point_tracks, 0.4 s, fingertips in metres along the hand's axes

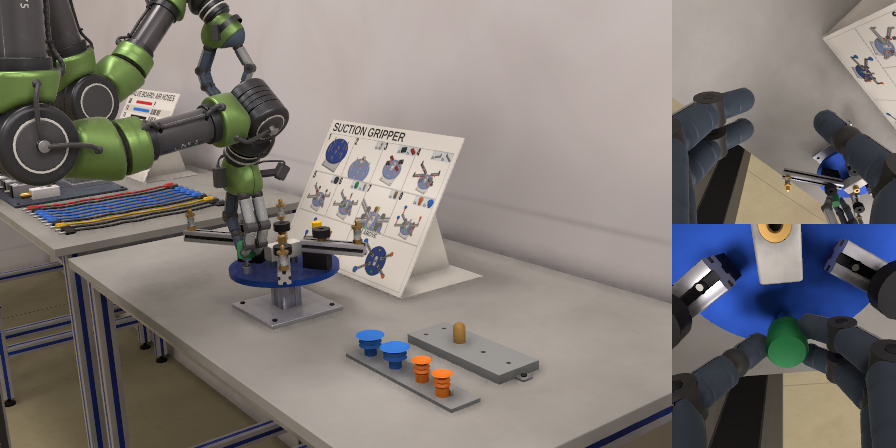R -149 34 1362, 4 97 24, 56 17 -81, 19, tips 0 -18 145, 12 18 146, -12 18 146. L -222 -274 1700, 5 97 24, 96 2 -28, 40, tips 0 29 146, 12 -28 147, -12 -28 147. Base. Camera 490, -5 -97 -25
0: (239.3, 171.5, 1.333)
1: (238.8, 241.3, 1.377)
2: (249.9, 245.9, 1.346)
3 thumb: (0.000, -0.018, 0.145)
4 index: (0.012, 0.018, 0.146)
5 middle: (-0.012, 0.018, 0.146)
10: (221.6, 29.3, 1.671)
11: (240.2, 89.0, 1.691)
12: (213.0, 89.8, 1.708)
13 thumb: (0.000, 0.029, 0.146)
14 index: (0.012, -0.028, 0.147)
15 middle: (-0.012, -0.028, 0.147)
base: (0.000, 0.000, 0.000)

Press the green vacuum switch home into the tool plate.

0: (239.6, 175.5, 1.335)
1: (241.2, 246.0, 1.373)
2: (248.0, 248.9, 1.353)
3 thumb: (0.000, -0.009, 0.142)
4 index: (0.012, 0.010, 0.144)
5 middle: (-0.012, 0.010, 0.144)
10: (221.5, 29.3, 1.671)
11: (240.2, 89.0, 1.691)
12: (212.8, 89.8, 1.709)
13 thumb: (0.000, 0.030, 0.146)
15 middle: (-0.012, -0.029, 0.147)
